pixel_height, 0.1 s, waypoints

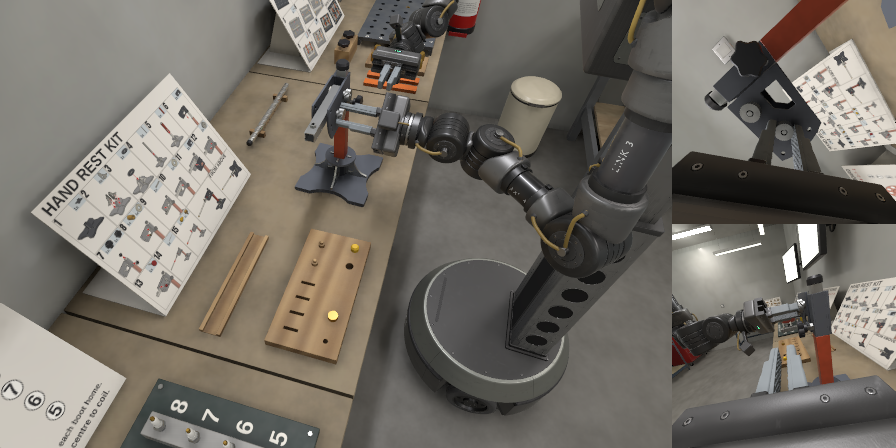R 119 545 875, -33 0 -94, -94 -1 33, 10. L 22 520 718, -94 0 33, -26 63 -73, 23. Base. Camera 771, 1 77 64, 100 -1 0

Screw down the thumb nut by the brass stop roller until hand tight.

R384083225500500500501 L343115251497500501490 B500500500
